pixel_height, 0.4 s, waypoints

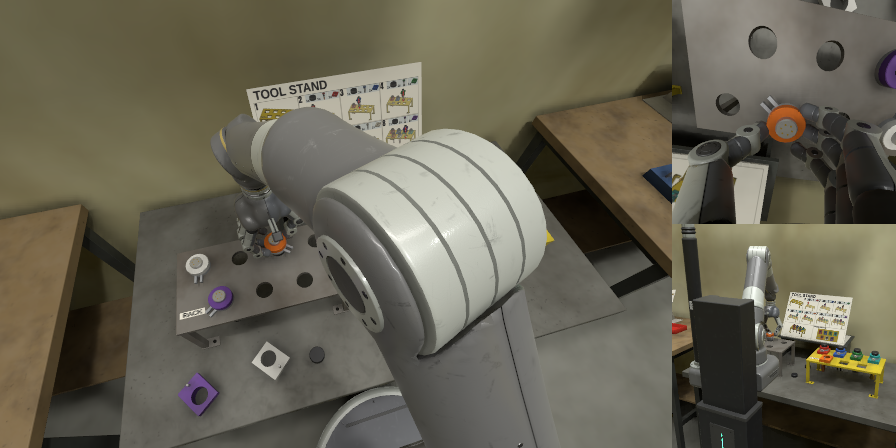R -147 634 374, 0 100 0, -93 0 -37, 43, tips 0 -32 176, 30 29 178, 0 34 179, -30 21 176. Base. Camera 839, 0 84 54, 100 0 0

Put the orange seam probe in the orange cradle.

R267217281500500500485t500520494i500488496m500481495r500498499 B500500500
